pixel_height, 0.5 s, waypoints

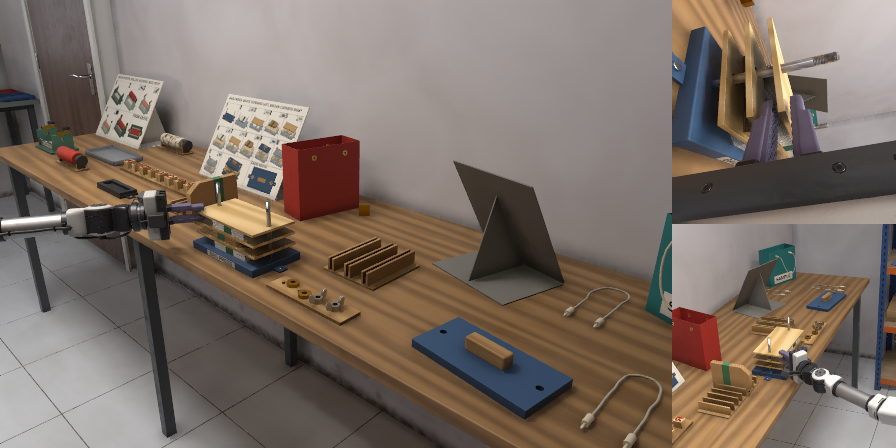R -330 455 1239, 98 0 22, 0 -100 0, 14. Base. Camera 550, 0 37 93, 100 1 0

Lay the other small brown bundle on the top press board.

R176210098485487499523 B500500500
